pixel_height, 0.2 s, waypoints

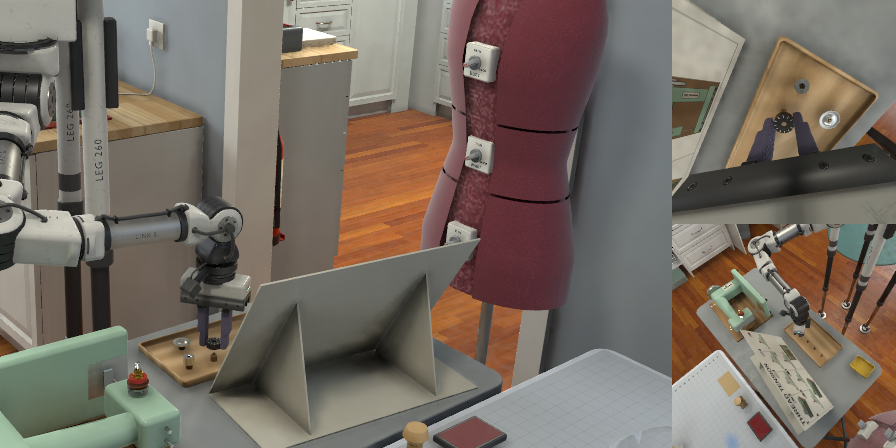R -152 856 1587, 0 100 0, -98 -1 19, 26. Base. Camera 901, 3 37 93, 100 -7 0

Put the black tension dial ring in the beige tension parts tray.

R213340043500500500498
